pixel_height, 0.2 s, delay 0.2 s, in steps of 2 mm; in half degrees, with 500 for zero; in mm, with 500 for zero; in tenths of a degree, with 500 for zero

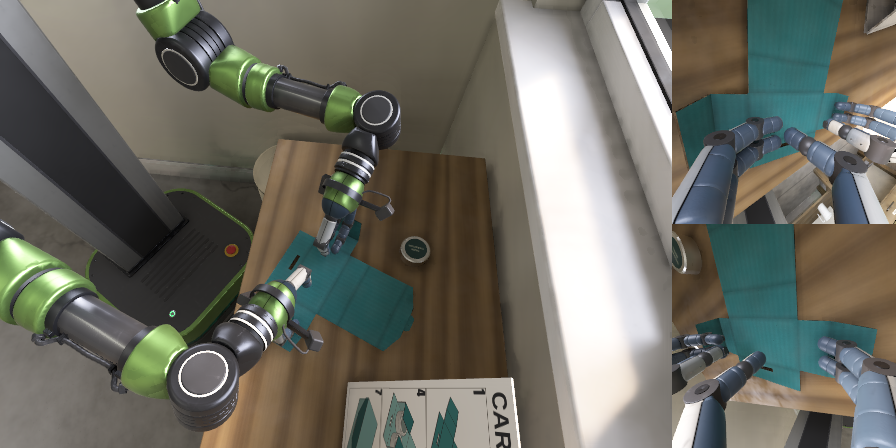R -61 597 180, 23 87 43, -41 49 -77, 57, tips 0 -29 145, 12 45 146, -12 46 146. L -12 586 271, -23 88 -42, -42 -48 -77, 1, tips 0 9 142, 12 -10 144, -12 -9 144. Base. Camera 1380, 0 88 48, 100 0 0

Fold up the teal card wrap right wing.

R276335386491500505483t500501500i500484500m500482500 L321259383496500502511t500506504i500496503m500496503 B500500500
